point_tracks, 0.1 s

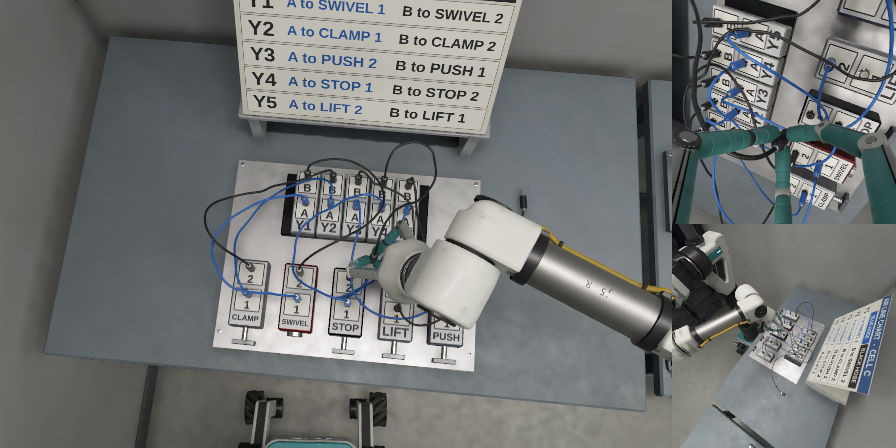R 60 55 920, -23 -4 97, -34 94 -4, 8, tips 0 -11 198, 8 5 198, -10 4 198. Base. Camera 1083, -1 -24 -97
0: (398.6, 267.3, 0.803)
1: (376.2, 249.9, 0.921)
2: (370.1, 266.8, 0.920)
3: (0.000, -0.011, 0.198)
4: (0.008, 0.005, 0.198)
5: (-0.010, 0.004, 0.198)
base: (0.000, 0.000, 0.000)

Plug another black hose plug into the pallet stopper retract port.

0: (389.7, 274.1, 0.846)
1: (367.3, 257.9, 0.963)
2: (363.3, 269.5, 0.962)
3: (-0.001, -0.006, 0.196)
4: (-0.001, 0.003, 0.195)
5: (0.004, -0.002, 0.192)
